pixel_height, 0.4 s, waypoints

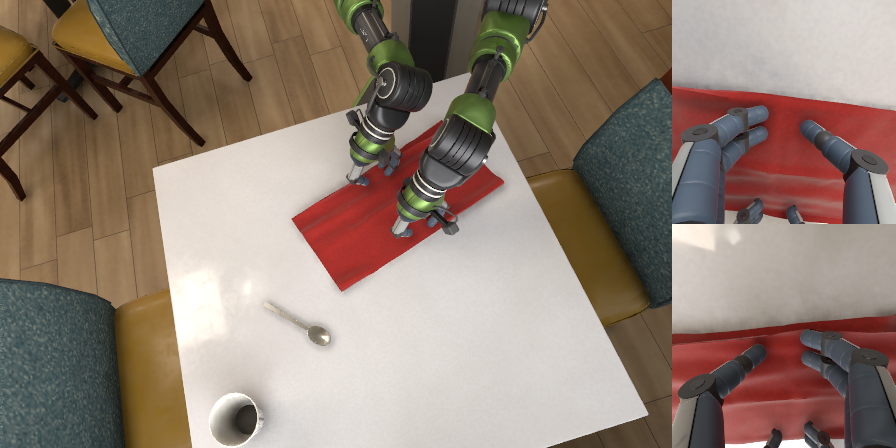R -7 861 474, 2 100 2, 83 -3 56, 33, tips 0 -26 145, 12 24 146, -12 25 146. L 74 862 356, 2 100 1, -82 2 -57, 31, tips 0 25 145, 12 -24 146, -12 -24 147. Camera 879, -9 92 39, 99 10 0

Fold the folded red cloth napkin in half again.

R374173013500500500499t500501500i500500500m500500500 L417224013500500500501t500501500i500499501m500500499
